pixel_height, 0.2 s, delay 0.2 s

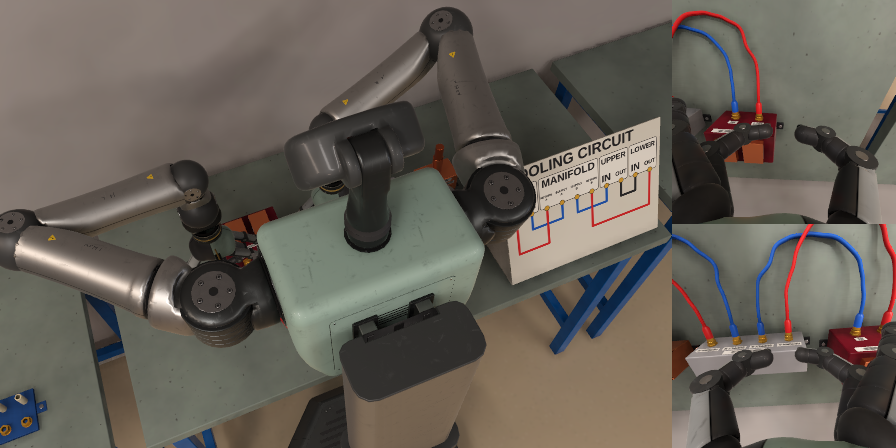R -49 1209 790, -1 100 1, -93 0 -37, 22, tips 0 -21 129, 23 102 129, 0 19 131, -23 102 130. L -294 1183 658, 0 100 1, -93 0 -37, 22, tips 0 21 129, 23 -102 129, 0 -19 130, -23 -103 129. Base. Camera 1372, -3 84 54, 100 4 0

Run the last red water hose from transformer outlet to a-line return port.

R334220162500500500499t500499500i500500500m500500500r500502499 L221266189500500500500t500501500i500500500m500499500r500500500
